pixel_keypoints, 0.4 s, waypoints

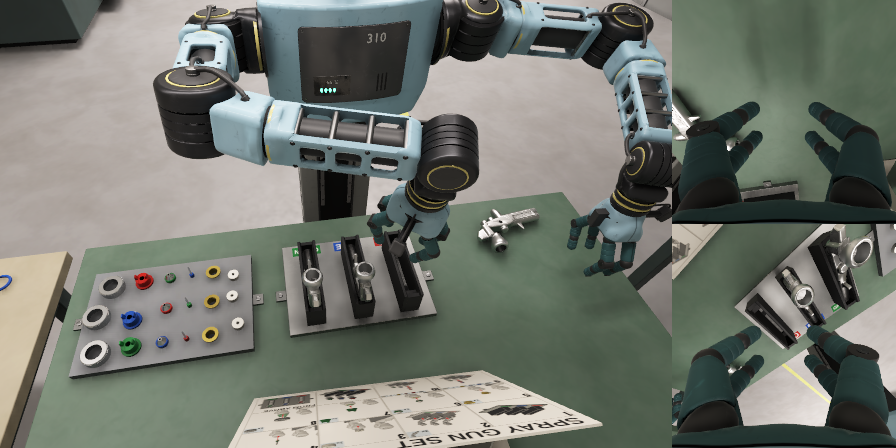R 109 24 635, -8 47 88, -87 -46 16, 47, tips 19 -31 131, 19 32 131, -19 32 131, -19 -32 131. L 496 63 756, -2 71 71, 5 71 -70, 50, tips 19 33 131, 19 -33 131, -19 -33 131, -19 33 131. Base. Camera 715, 1 -64 -77

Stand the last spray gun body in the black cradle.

R616460455605529468587480482t500500500i500500500m500500500r500500500 L784480500t500500500i500499500m500500500r500501500 B500500500
